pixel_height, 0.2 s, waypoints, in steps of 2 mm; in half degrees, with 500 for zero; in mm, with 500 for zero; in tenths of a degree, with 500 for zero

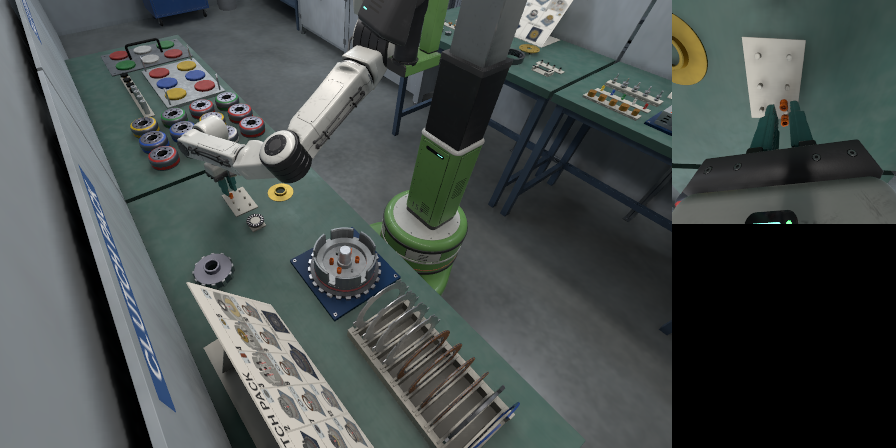R -350 811 863, 0 100 1, -67 0 -75, 19. Base. Camera 1721, 1 75 66, 100 -1 0

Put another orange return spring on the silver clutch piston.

R229190451 B500500500
